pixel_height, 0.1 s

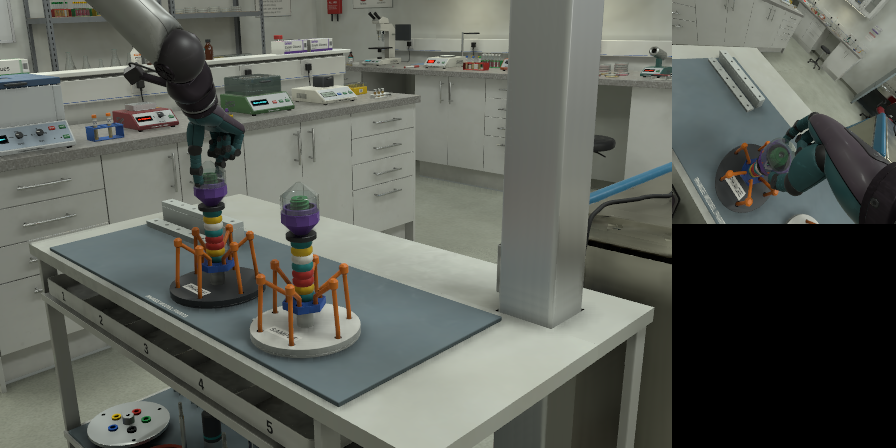R -225 263 1187, -10 99 4, 37 0 93, 33, tips 15 14 124, 15 79 125, 6 45 63, -10 43 56, -22 42 51. Base. Camera 486, -1 29 96, 100 3 0

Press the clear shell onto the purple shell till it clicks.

R208170228500500500485t501515498i501486498m500499500r500500500l500500500 B500500500
